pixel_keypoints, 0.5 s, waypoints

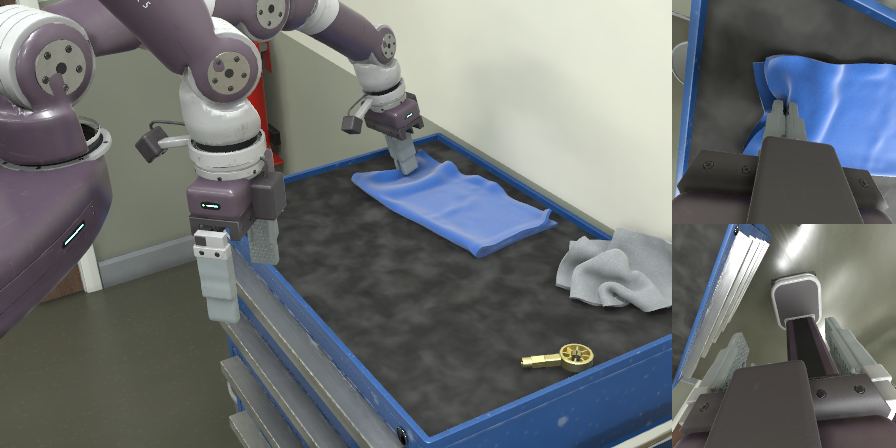R -89 54 897, 6 87 49, -30 49 -82, 94. L 118 -102 1543, 29 79 55, 57 32 -76, 5. Camera 708, -6 -87 -49

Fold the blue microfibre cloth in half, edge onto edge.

R394417500429536500385629501 L551312496575406495564400498
